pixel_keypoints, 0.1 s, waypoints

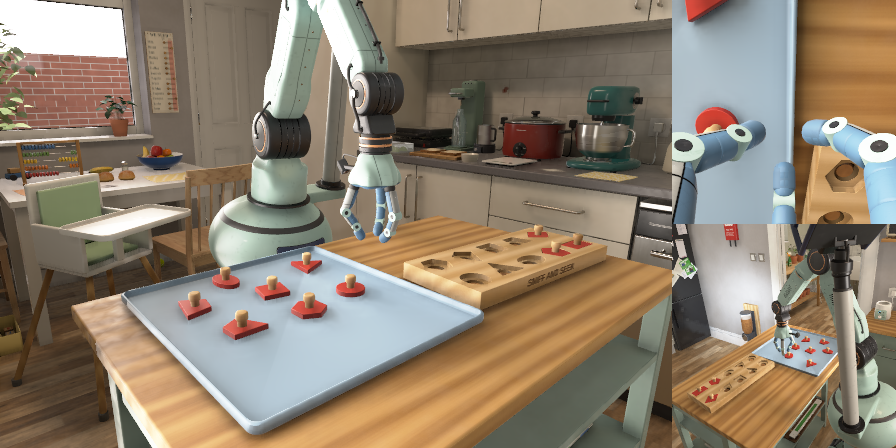R 72 15 896, 1 96 27, 99 -5 16, 33, tips 0 -24 146, 21 12 146, -21 12 147. Base. Camera 1224, 0 -97 -26

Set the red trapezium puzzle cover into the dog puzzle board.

R489421455473519464505520448t500499500i499500500m500500500 B500500500
